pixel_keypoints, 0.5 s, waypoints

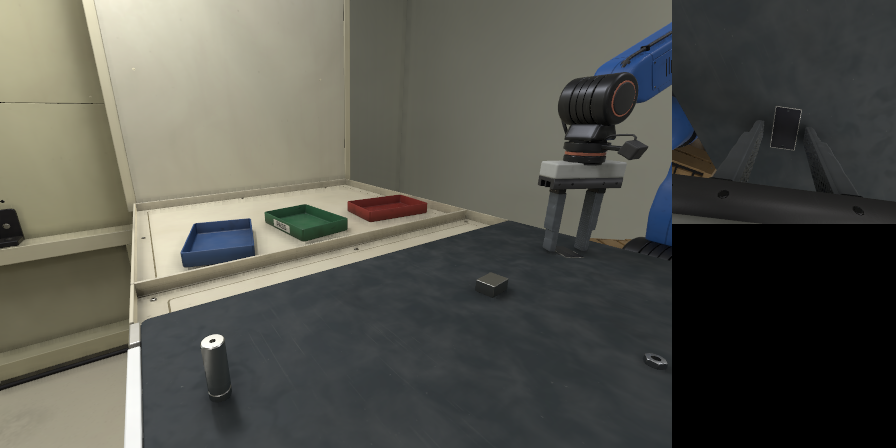R 468 41 652, 2 95 30, -100 2 -1, 54. Camera 970, -2 -95 -30

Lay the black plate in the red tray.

R739446504746531504707533504
